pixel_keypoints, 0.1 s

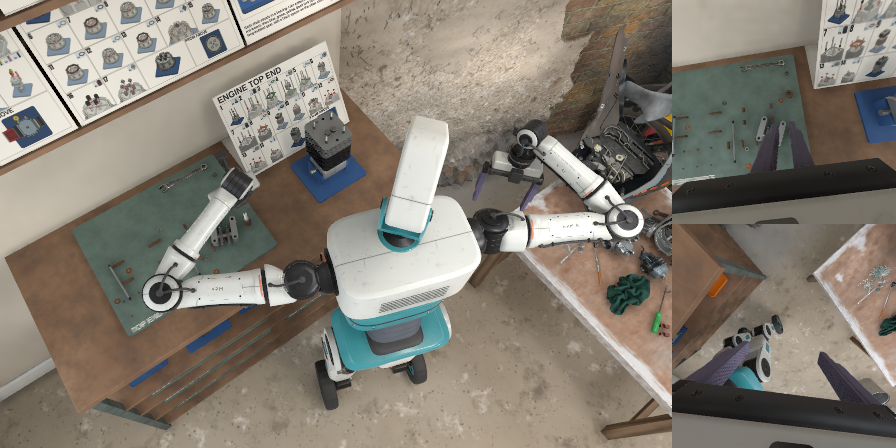R 480 -68 1484, -7 62 78, 97 23 -9, 128. L -302 -73 1446, -26 9 96, 81 -51 27, 19. Base. Camera 1465, 2 -45 -89

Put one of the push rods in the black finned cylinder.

R675422500636456500686472500 L386477503390478503379489502 B500500500
